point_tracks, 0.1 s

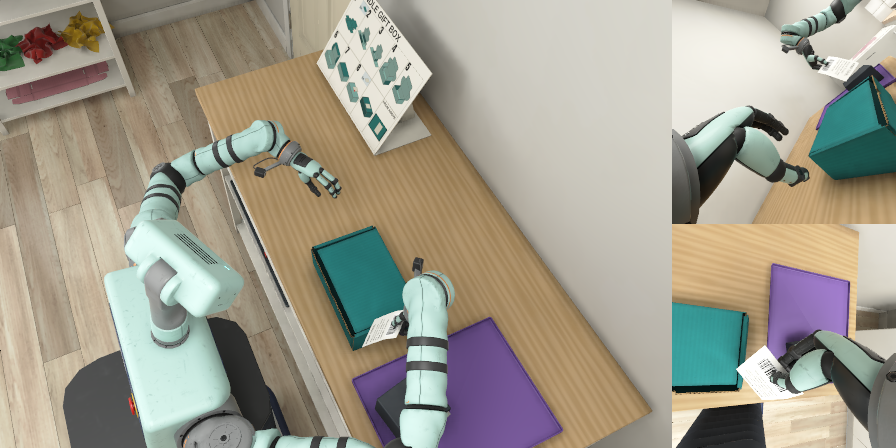R 129 210 1235, -62 23 75, 72 55 42, 0, tips 13 33 104, 18 43 105, 4 41 105. L -25 -77 1465, 51 71 48, -65 -5 76, 53, tips 13 -7 105, 18 -72 106, 3 -72 105. Base. Camera 2202, 1 -54 -84
0: (440.7, 317.5, 1.146)
1: (394.0, 321.8, 1.231)
2: (400.5, 326.4, 1.240)
3: (0.013, 0.033, 0.104)
4: (0.018, 0.043, 0.105)
5: (0.004, 0.041, 0.105)
10: (298.8, 154.4, 1.408)
11: (315.7, 191.8, 1.493)
12: (334.6, 192.0, 1.438)
13: (0.013, -0.007, 0.105)
14: (0.018, -0.072, 0.106)
15: (0.003, -0.072, 0.105)
base: (0.000, 0.000, 0.000)

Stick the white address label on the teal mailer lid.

0: (430.1, 284.2, 1.183)
1: (384.4, 299.3, 1.259)
2: (391.1, 302.4, 1.269)
3: (0.014, 0.040, 0.101)
4: (0.018, 0.041, 0.104)
5: (0.004, 0.038, 0.103)
10: (314.3, 171.3, 1.389)
11: (328.4, 210.0, 1.468)
12: (341.3, 214.0, 1.424)
13: (0.013, -0.017, 0.105)
14: (0.018, -0.062, 0.106)
15: (0.003, -0.060, 0.105)
